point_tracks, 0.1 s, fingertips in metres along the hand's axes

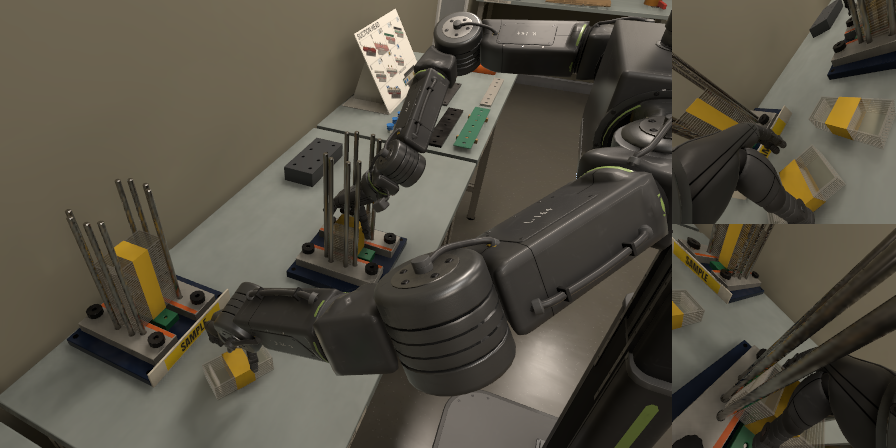R 25 11 958, 0 79 61, -91 -26 33, 77, tips 13 -6 105, 20 84 105, 6 83 105, -9 34 55, -18 33 50. L -157 205 757, -1 79 61, 57 50 -65, 76, tips 12 5 105, 20 -84 105, 6 -84 105, -9 -33 55, -18 -33 50. Base. Camera 691, 1 -79 -61
0: (347.9, 179.9, 0.885)
1: (368.0, 234.2, 0.942)
2: (326.1, 222.1, 0.974)
3 thumb: (0.013, -0.006, 0.105)
4 index: (0.020, 0.084, 0.105)
5 middle: (0.006, 0.083, 0.105)
6 ring: (-0.009, 0.034, 0.055)
7 little: (-0.018, 0.033, 0.050)
10: (231.4, 296.0, 0.684)
11: (254.0, 366.1, 0.726)
12: (229.0, 327.0, 0.788)
13 thumb: (0.012, 0.005, 0.105)
14 index: (0.020, -0.084, 0.105)
15 middle: (0.006, -0.084, 0.105)
16 ring: (-0.009, -0.033, 0.055)
17 little: (-0.018, -0.033, 0.050)
base: (0.000, 0.000, 0.000)

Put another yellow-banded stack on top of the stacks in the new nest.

0: (347.8, 175.6, 0.879)
1: (368.0, 230.4, 0.937)
2: (325.9, 218.4, 0.968)
4 index: (0.020, 0.083, 0.105)
5 middle: (0.005, 0.083, 0.105)
10: (231.5, 295.9, 0.684)
11: (254.2, 366.1, 0.726)
12: (229.0, 326.9, 0.788)
13 thumb: (0.012, 0.006, 0.105)
14 index: (0.020, -0.083, 0.105)
15 middle: (0.005, -0.084, 0.105)
16 ring: (-0.009, -0.033, 0.056)
